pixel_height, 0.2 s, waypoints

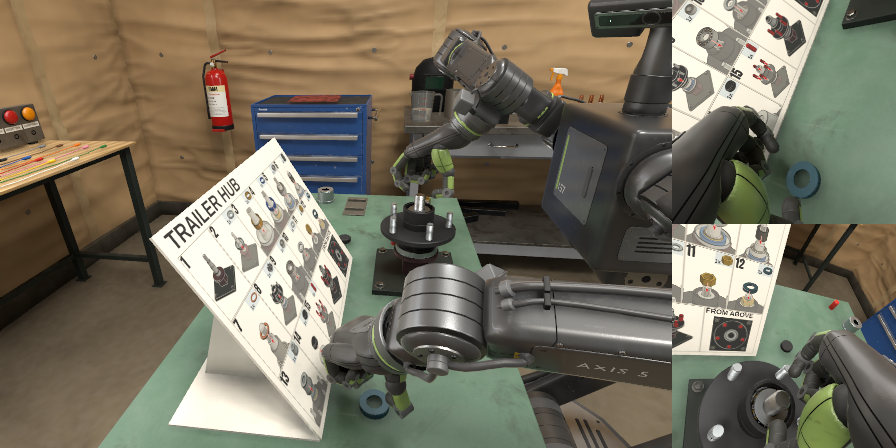R 148 255 648, -9 99 -11, -78 0 63, 28, tips 16 17 107, 16 77 108, 6 43 74, -10 40 66, -21 39 60. L 38 387 337, 5 100 3, 60 0 -80, 29, tips 16 -16 107, 16 -78 108, 6 -43 74, -10 -40 66, -22 -39 60. Base. Camera 423, -1 43 90, 100 2 0

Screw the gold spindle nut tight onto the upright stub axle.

R419191177500500500501t500500500i500500500m500500500r500500500l500500500 L373387037t500500500i500500500m500500500r500500500l500500500 B500500500
